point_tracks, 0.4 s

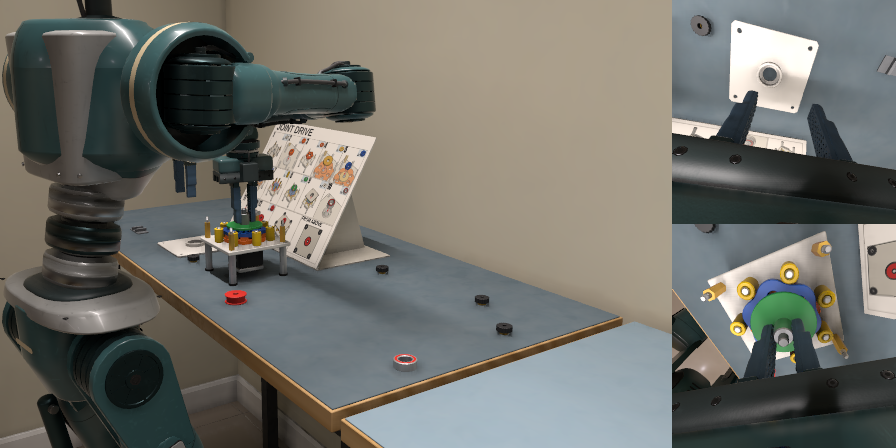R -183 -16 1457, 0 97 24, 89 -11 44, 19. L -343 -79 1657, 0 97 24, -55 -21 81, 56. Base. Camera 455, 0 -97 -24
0: (241.7, 155.7, 1.428)
1: (234.4, 216.1, 1.448)
2: (252.6, 214.1, 1.465)
10: (182.0, 136.0, 1.628)
11: (178.4, 185.8, 1.688)
12: (191.0, 191.3, 1.627)
base: (0.000, 0.000, 0.000)

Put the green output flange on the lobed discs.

0: (241.7, 157.8, 1.429)
1: (236.2, 217.9, 1.451)
2: (251.0, 216.2, 1.465)
10: (182.0, 135.9, 1.628)
11: (178.4, 185.7, 1.688)
12: (191.1, 191.2, 1.627)
